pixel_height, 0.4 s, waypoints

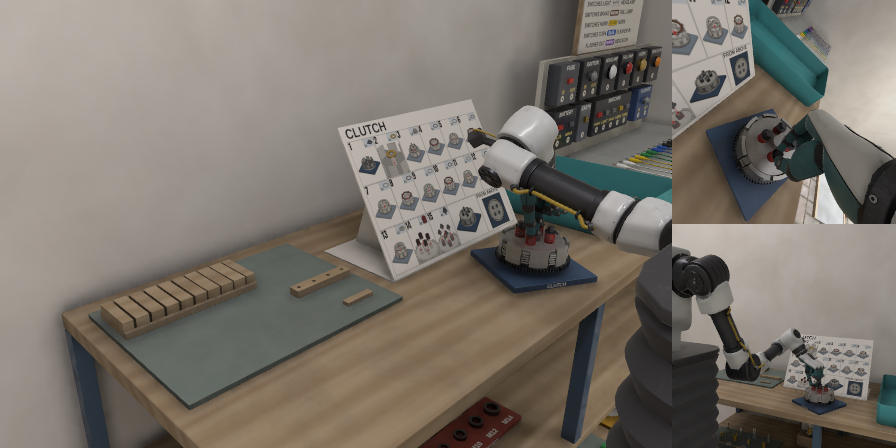R 360 416 1019, -1 100 1, 68 -1 73, 1, tips 13 34 124, 16 55 124, 7 45 62, -10 43 56, -22 42 51. Base. Camera 512, 0 37 93, 100 1 0

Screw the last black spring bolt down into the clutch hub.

R534230089499507499499t509522491i502484494m500500500r500500500l501499501 B500500500
